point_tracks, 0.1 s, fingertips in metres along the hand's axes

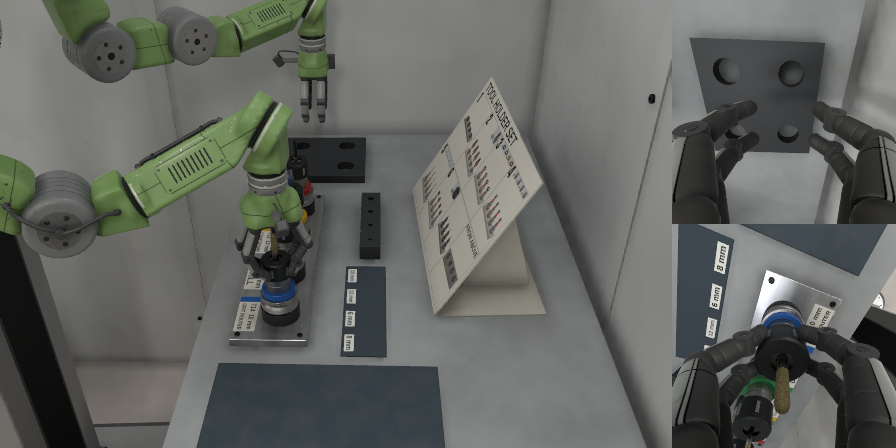R -98 67 1149, 3 83 56, -95 20 -25, 25, tips 19 -22 145, 18 19 145, -18 23 145, -18 -26 146. L -49 -267 1654, 2 83 55, 4 -55 83, 51, tips 18 34 147, 18 -34 147, -18 -34 147, -18 34 146. Base. Camera 812, -3 -83 -55
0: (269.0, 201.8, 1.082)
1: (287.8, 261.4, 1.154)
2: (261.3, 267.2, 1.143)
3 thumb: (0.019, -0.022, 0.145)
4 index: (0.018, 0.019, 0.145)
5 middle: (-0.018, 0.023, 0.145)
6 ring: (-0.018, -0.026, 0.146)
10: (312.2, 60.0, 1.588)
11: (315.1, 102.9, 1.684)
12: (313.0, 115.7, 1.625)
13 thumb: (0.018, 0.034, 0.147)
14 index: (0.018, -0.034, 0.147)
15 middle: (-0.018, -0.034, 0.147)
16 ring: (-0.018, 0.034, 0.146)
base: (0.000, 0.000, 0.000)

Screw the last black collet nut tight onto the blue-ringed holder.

0: (268.6, 201.3, 1.082)
1: (283.6, 264.5, 1.146)
2: (265.8, 263.3, 1.150)
3 thumb: (0.018, 0.002, 0.135)
4 index: (0.018, -0.014, 0.128)
5 middle: (-0.018, -0.012, 0.129)
6 ring: (-0.018, 0.011, 0.129)
10: (312.2, 59.9, 1.588)
11: (315.0, 102.9, 1.684)
12: (313.0, 115.6, 1.625)
16 ring: (-0.018, 0.034, 0.147)
